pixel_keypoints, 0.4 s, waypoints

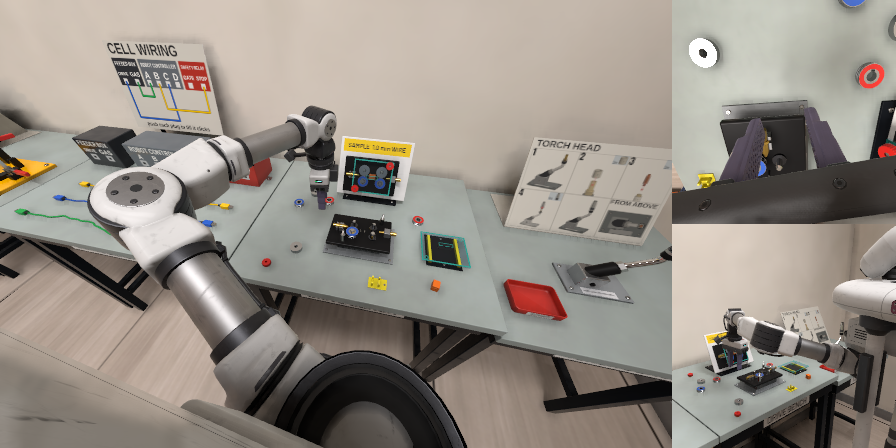R -39 -72 668, 0 69 72, 6 -72 69, 41. Base. Camera 552, 0 -69 -72

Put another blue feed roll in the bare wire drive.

R484410501485473500487453500 B584509605
